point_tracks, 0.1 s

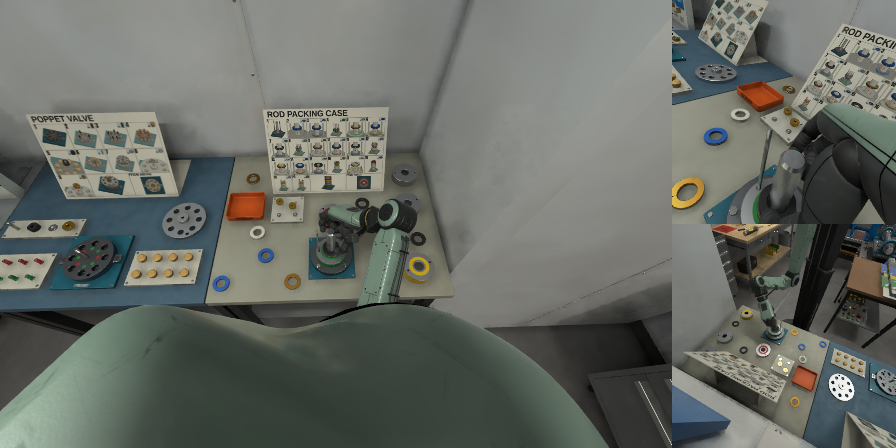R -18 46 863, -35 65 68, -51 -74 44, 42, tips 20 14 142, 19 98 144, 8 52 89, -13 49 80. Base. Head 34 58. Camera 880, 0 -53 -85
0: (343.6, 211.3, 0.781)
1: (334.1, 246.5, 0.849)
2: (323.7, 230.8, 0.876)
3: (0.020, 0.014, 0.142)
4: (0.019, 0.098, 0.144)
5: (0.008, 0.052, 0.089)
6: (-0.013, 0.049, 0.080)
base: (0.000, 0.000, 0.000)
head: (0.598, 1.010)

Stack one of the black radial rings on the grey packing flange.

0: (335.1, 208.9, 0.746)
1: (333.7, 242.9, 0.828)
2: (322.9, 226.9, 0.854)
3: (0.020, 0.014, 0.143)
4: (0.019, 0.098, 0.145)
6: (-0.013, 0.048, 0.079)
head: (0.596, 1.010)
